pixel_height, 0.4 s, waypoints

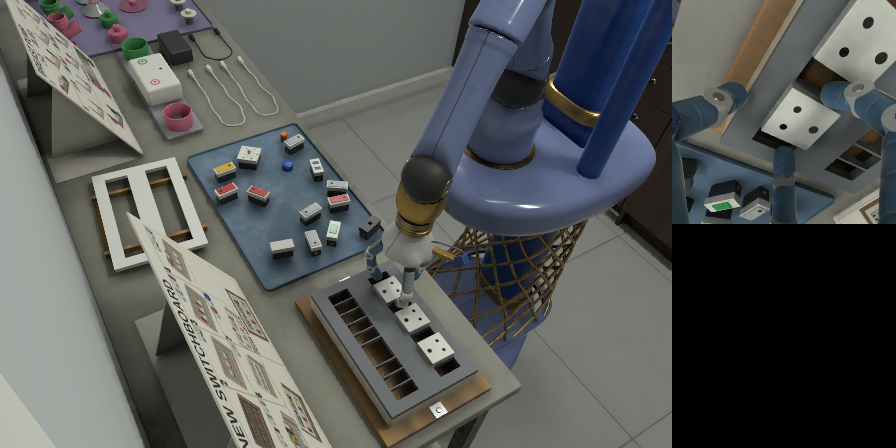R 150 858 642, -5 100 -2, -84 -5 -54, 59, tips 0 -38 146, 33 19 147, -33 19 147. Base. Camera 927, 3 74 67, 100 -5 0

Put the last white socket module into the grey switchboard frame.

R391279084502500495499t500501500i500500500m500500500 B500500500
